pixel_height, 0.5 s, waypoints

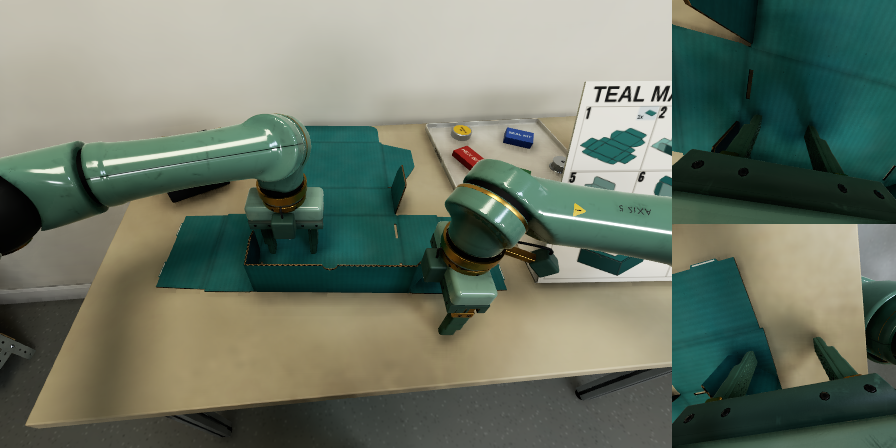R 160 435 215, 0 100 -1, -1 -1 -100, 79. L -75 440 321, 0 100 0, 100 0 0, 60. Base. Head 0 50. Camera 455, 0 77 64, 100 0 0

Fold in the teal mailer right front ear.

R412283019500500500501 L293249002499500500499 B500500500
